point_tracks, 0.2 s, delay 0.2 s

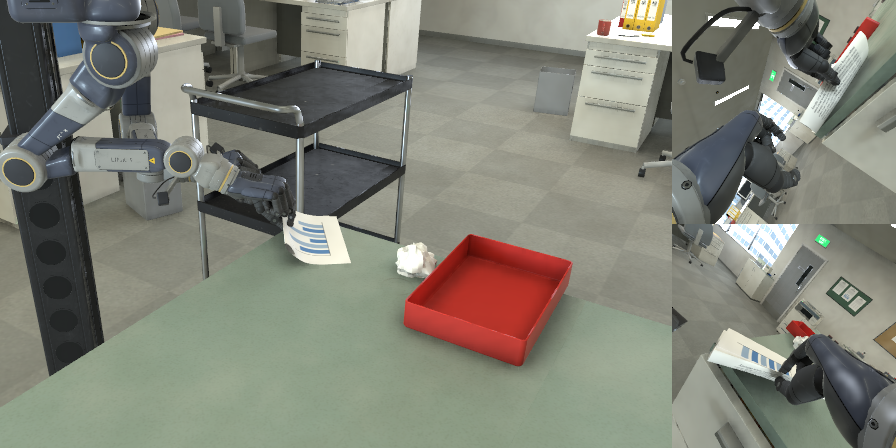R -100 -2 1330, 40 83 39, 92 -34 -21, 0, tips 16 40 122, 17 54 124, 7 45 63, -10 43 56, -22 42 51. L -172 -71 1464, 73 50 47, -68 48 55, 33, tips 15 -13 124, 15 -80 125, 6 -43 74, -10 -40 67, -21 -39 59. Camera 629, 3 -90 -44
0: (258.3, 170.4, 1.282)
1: (280.6, 223.6, 1.332)
2: (289.6, 220.2, 1.328)
3: (0.016, 0.040, 0.122)
4: (0.017, 0.054, 0.124)
5: (0.007, 0.045, 0.063)
6: (-0.010, 0.043, 0.056)
7: (-0.022, 0.042, 0.051)
10: (212.2, 161.3, 1.408)
11: (249.4, 196.7, 1.479)
12: (264.3, 184.4, 1.449)
13: (0.015, -0.013, 0.124)
14: (0.015, -0.080, 0.125)
15: (0.006, -0.043, 0.074)
16: (-0.010, -0.040, 0.067)
17: (-0.021, -0.039, 0.059)

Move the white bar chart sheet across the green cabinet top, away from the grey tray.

0: (251.1, 176.5, 1.288)
1: (273.4, 229.3, 1.338)
2: (282.4, 225.9, 1.334)
3: (0.016, 0.045, 0.120)
4: (0.018, 0.049, 0.121)
7: (-0.021, 0.041, 0.051)
10: (212.2, 161.3, 1.408)
11: (249.4, 196.8, 1.479)
12: (264.3, 184.4, 1.449)
